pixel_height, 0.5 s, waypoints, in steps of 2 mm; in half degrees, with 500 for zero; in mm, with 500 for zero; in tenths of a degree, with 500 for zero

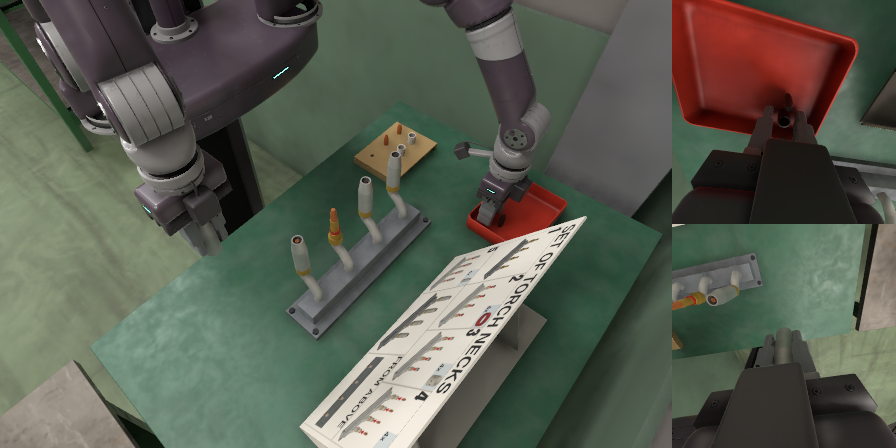R -198 480 342, 0 100 0, -67 0 -74, 25. L 282 704 544, 0 100 0, -68 0 -74, 31. Base. Camera 1581, -4 80 60, 100 5 0

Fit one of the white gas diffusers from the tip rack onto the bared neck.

R206236551500500500489 L484186466500499500500 B501500500
